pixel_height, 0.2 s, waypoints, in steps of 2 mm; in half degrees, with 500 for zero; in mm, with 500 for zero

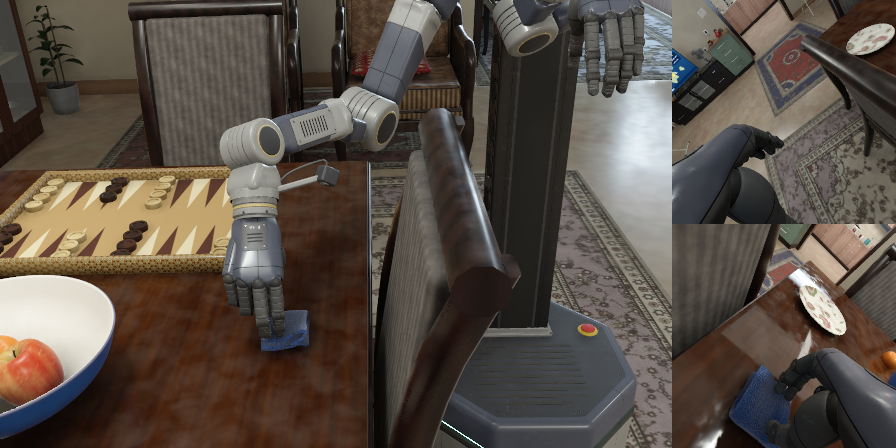R -111 542 756, 0 100 0, 4 0 -100, 29, tips 15 25 124, 24 69 125, 6 69 126, -10 40 66, -22 39 60. L 319 260 886, 0 100 0, 4 0 100, 96, tips 15 12 123, 21 -106 124, 4 -106 125, -13 -107 122, -28 -104 102. Camera 1316, -2 47 88, 100 5 0

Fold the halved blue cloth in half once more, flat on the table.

R273318386500500500501t500500500i500501500m500500499r499500500l501501500 L585072528500500500500
